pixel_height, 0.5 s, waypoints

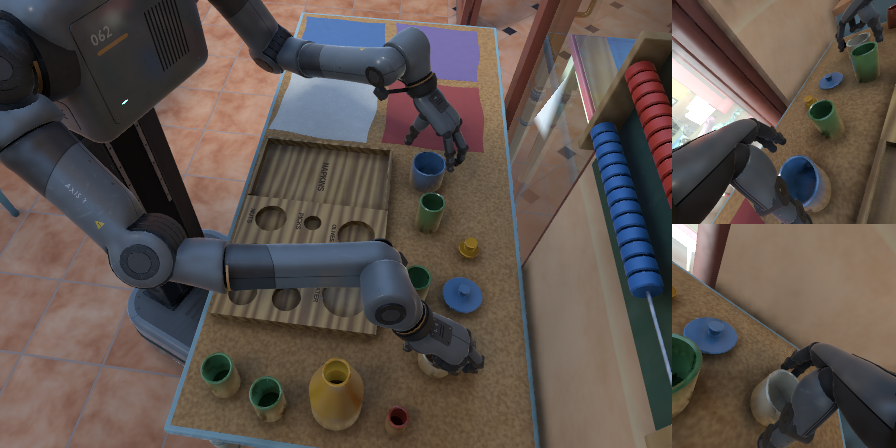R 181 796 298, 0 100 -1, 96 0 -26, 86, tips 17 -5 123, 28 98 125, 6 98 125, -13 40 67. L 209 738 727, -1 100 1, -79 -1 61, 96, tips 17 9 123, 29 -103 124, 6 -103 125, -13 -40 67. Base. Camera 836, 0 81 59, 100 0 0

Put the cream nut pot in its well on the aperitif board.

R437352040500502500481t500511500i500493500m500490500r500500500 L430150098500500500501t500501500i500499500m500499501r500500500 B500500500
